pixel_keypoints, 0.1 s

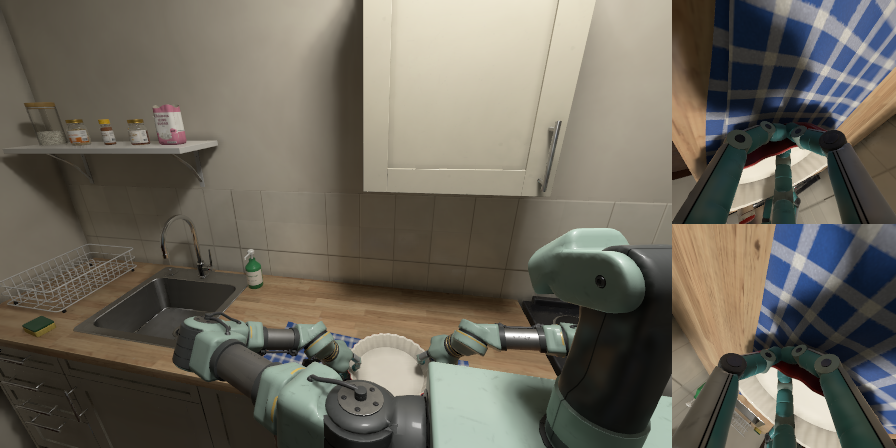R 281 426 944, -27 59 76, -41 64 -65, 1, tips 0 -9 145, 5 0 144, -8 6 146. L 43 442 930, 40 62 67, -53 -43 73, 0, tips 0 8 146, 5 0 143, -8 -6 147. Camera 786, -3 -93 -37

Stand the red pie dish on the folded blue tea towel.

R609687501589693509587713493t500522485i473488477m528483476 L498695501509705511518723490t500476484i476512480m532519473
